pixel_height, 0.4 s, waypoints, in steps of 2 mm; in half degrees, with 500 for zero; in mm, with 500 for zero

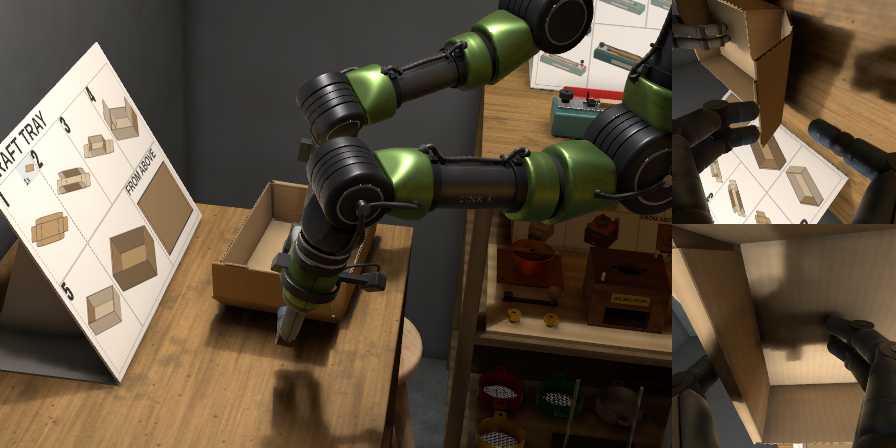R 21 802 1440, -8 100 4, -20 2 -98, 79, tips 0 -49 146, 12 45 145, -12 48 146. L -17 718 1124, -21 69 69, -16 68 -72, 40, tips 0 29 129, 12 -28 130, -12 -28 131. Camera 1642, 3 48 87, 100 -6 0

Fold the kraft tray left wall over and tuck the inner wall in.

R320233413506502501513t500501500i500528498m500500500 L285306450501500499488t500493500i500506500m500507500
